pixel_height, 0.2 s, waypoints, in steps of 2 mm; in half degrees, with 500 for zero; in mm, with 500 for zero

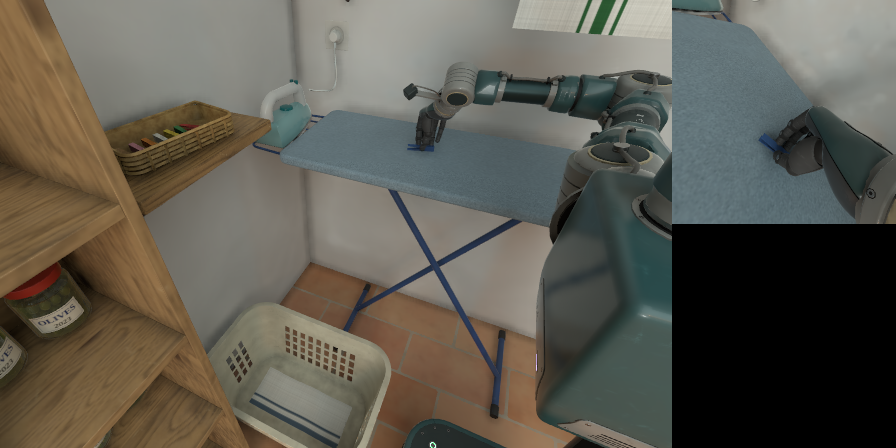R 237 422 868, -7 100 2, -2 -3 100, 5, tips 16 36 124, 22 57 125, 4 55 125, -13 52 122, -27 53 109. Camera 1320, 0 63 78, 100 0 0

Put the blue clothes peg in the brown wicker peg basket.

R421142450500500500495t500513496i499492497m500497498r500499499l500499500
